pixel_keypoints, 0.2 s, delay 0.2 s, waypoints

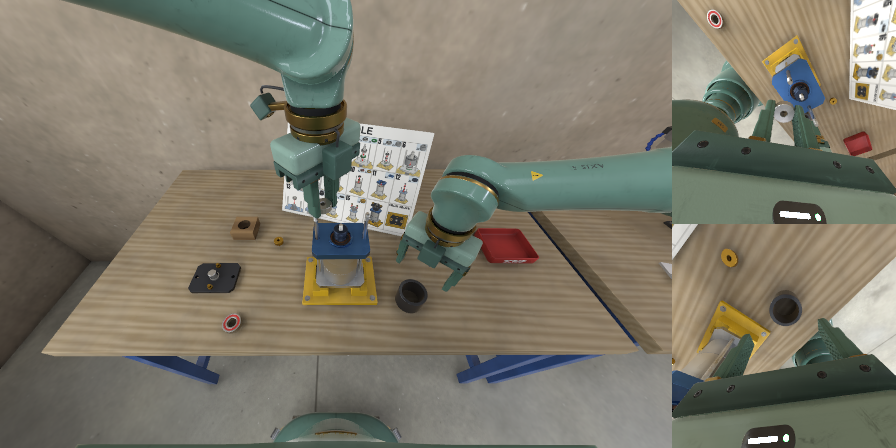R 177 93 455, 0 67 74, 77 47 -42, 90. L -21 -32 361, 1 66 75, 71 -53 46, 25. Base. Head 0 48. Camera 545, 0 -67 -74

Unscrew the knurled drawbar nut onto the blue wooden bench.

R627436274581502321614543322 L405413376437514388424522423 B500500500 E499500
